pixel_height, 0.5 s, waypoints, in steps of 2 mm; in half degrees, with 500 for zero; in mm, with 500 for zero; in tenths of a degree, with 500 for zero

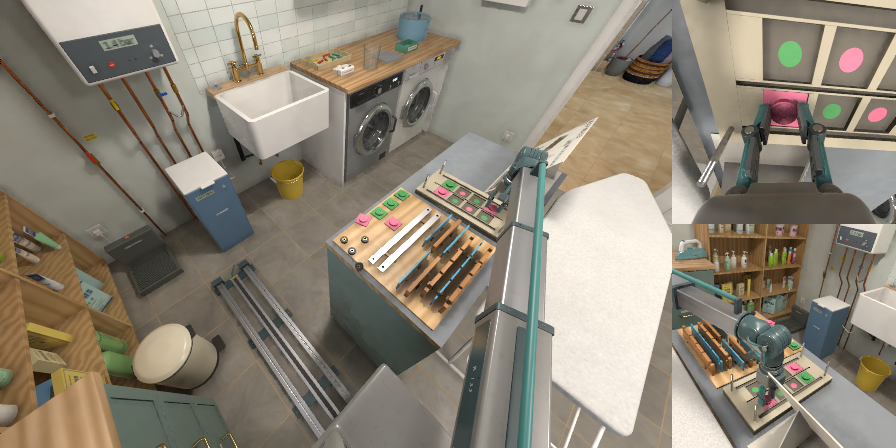R 637 728 660, 0 100 0, -78 0 62, 32. Base. Camera 1613, 0 79 62, 100 0 0

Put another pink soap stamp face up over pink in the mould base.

R491208441499500500468 B500500500
